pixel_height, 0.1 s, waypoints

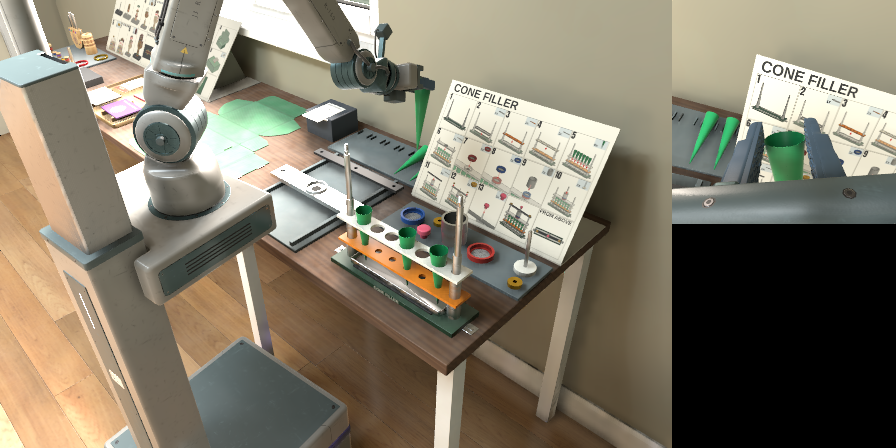R 148 506 1205, 64 45 62, 76 -31 -57, 34. Base. Camera 832, -4 58 81, 100 7 0

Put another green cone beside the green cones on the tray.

R416088335506496495496 B500500500
